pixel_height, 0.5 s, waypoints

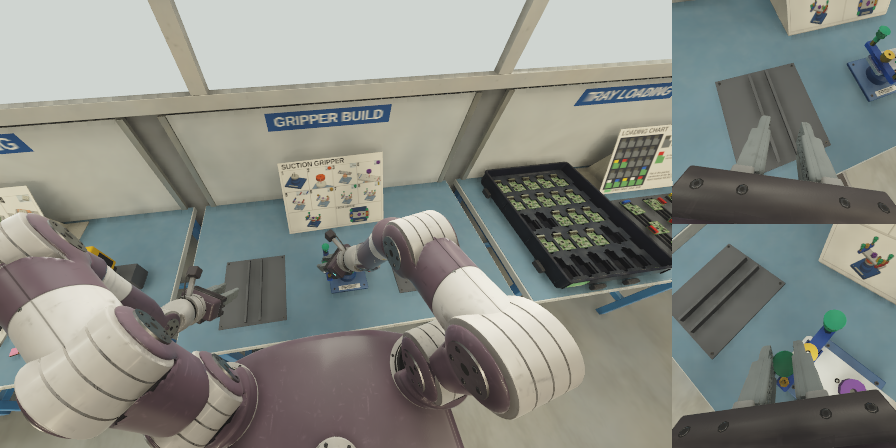R -37 735 393, -53 78 32, 52 0 86, 23. L -311 695 283, 22 75 62, 94 1 -35, 32. Base. Camera 895, 0 80 60, 100 0 0

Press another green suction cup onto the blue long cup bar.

R325265157500500500477 L227290200 B500500500
